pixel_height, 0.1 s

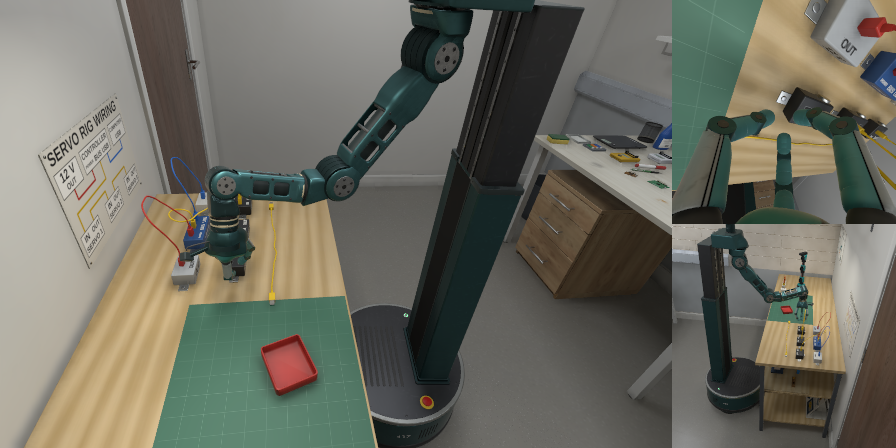R -225 622 690, -6 93 35, -8 -36 93, 27, tips 0 -22 152, 19 11 152, -19 11 152. Base. Camera 701, 3 57 82, 100 -6 0

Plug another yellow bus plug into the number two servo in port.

R242269067461497495501t500500500i499500500m500500500 B500500500
